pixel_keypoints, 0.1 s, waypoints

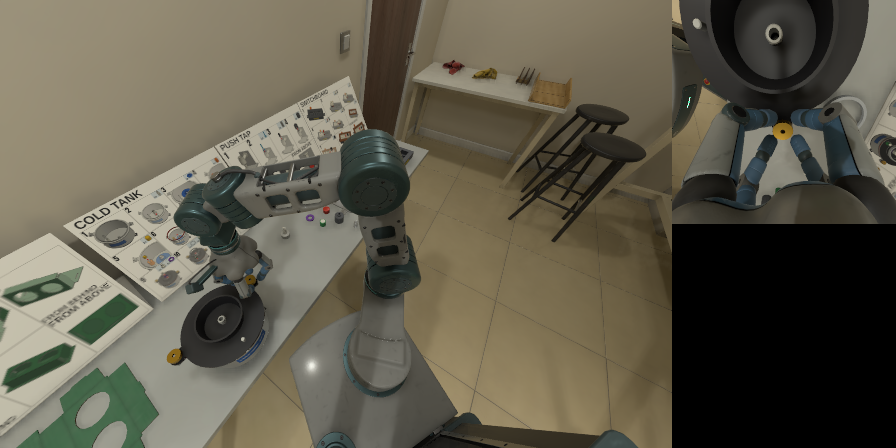R -228 143 587, 0 64 77, -30 -73 61, 33, tips 0 -25 157, 26 0 157, 0 26 158, -26 0 158. Base. Camera 679, 0 -64 -77

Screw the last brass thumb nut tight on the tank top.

R397543500420589509405571491t500501500i500500501m500500500r500500500 B500500500
